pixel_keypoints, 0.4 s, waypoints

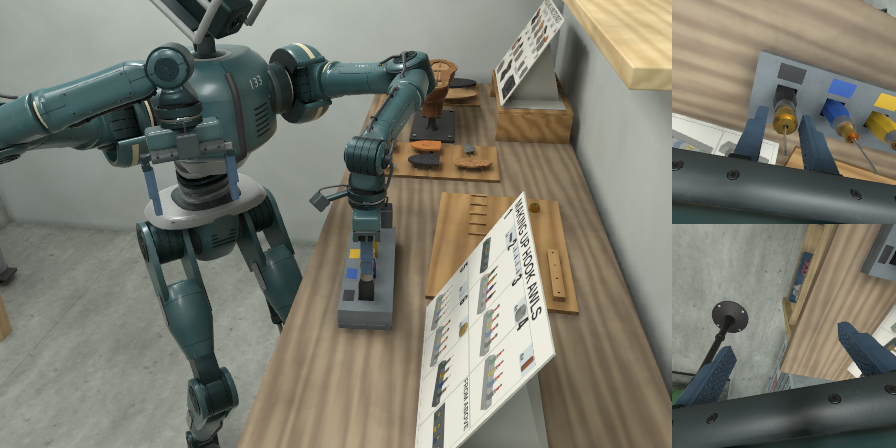R -221 -40 1008, 10 92 38, 94 -21 27, 110. L 56 68 1163, 2 87 49, 5 -49 87, 34. Base. Camera 1565, -2 -87 -48

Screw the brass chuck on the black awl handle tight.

R346351500 L530467499523549488536558512 B500500500
